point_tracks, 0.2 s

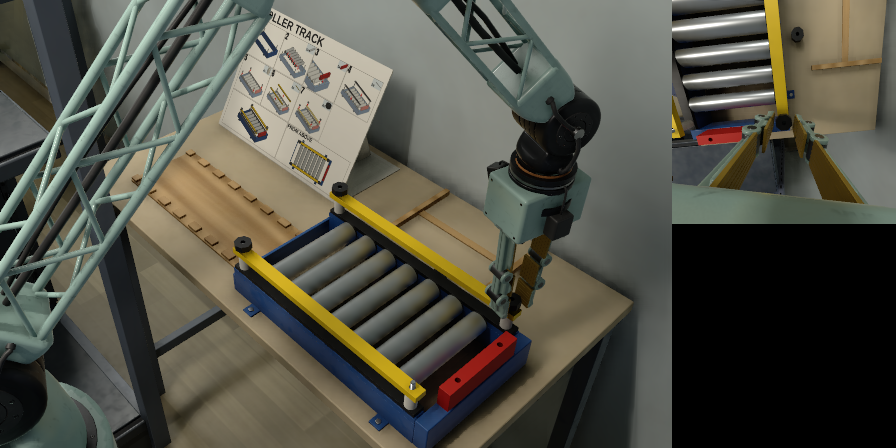R 280 114 1178, -1 76 65, 87 -31 37, 38. Camera 990, 0 -76 -65
0: (525.1, 238.5, 1.100)
1: (497.5, 301.4, 1.168)
2: (526.2, 288.7, 1.189)

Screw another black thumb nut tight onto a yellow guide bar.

0: (524.9, 238.3, 1.100)
1: (502.6, 305.2, 1.161)
2: (520.9, 285.0, 1.195)
